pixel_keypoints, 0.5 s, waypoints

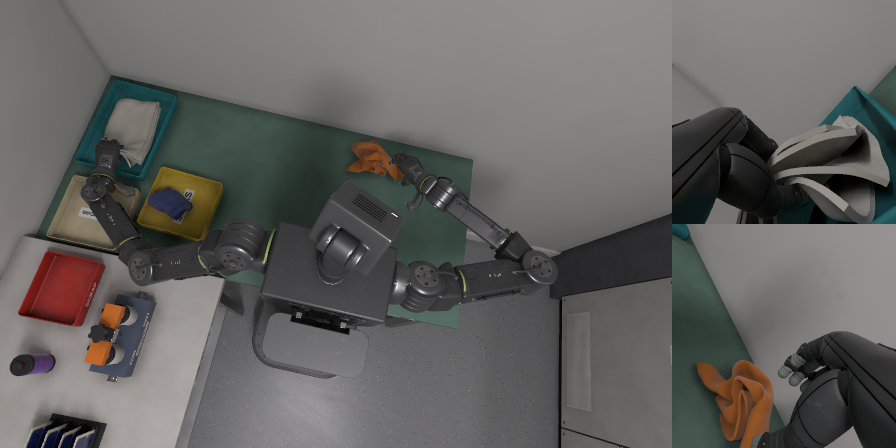R 190 -159 1190, -27 -1 96, -42 -90 -12, 54, tips 11 6 104, 18 72 105, 3 73 105, -11 73 103, -23 73 92. L -687 -242 1220, -18 -45 88, -19 89 41, 6, tips 12 -24 105, 17 -43 106, 4 -42 106, -11 -39 103, -24 -74 92. Base. Camera 1213, 11 -30 -95

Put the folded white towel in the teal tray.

R577415500565441500554404499t499499500i500500500m500500500r500500500l500499500 L273402503286401509286371496t500512499i500475499m500475499r499475500l501506500 B500500500
